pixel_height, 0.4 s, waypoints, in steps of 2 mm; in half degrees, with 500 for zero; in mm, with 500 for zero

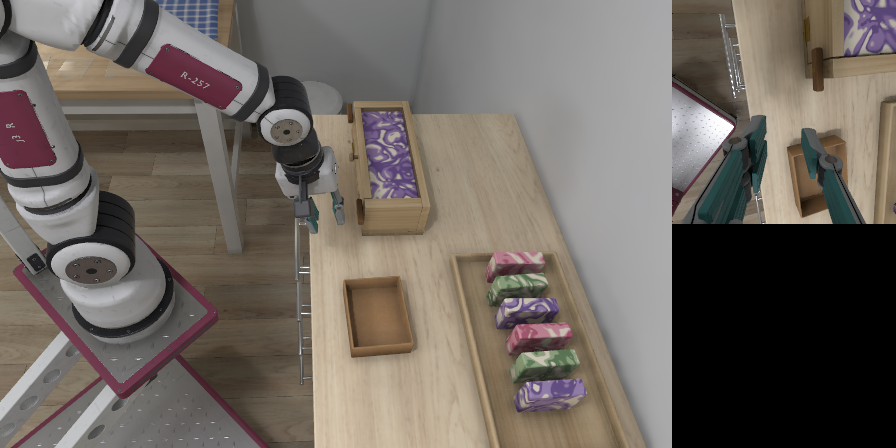R 7 675 544, 24 97 8, 97 -24 -5, 33. Camera 1663, 3 79 62, 100 -4 0

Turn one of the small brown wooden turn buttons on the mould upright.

R332202490501492496500
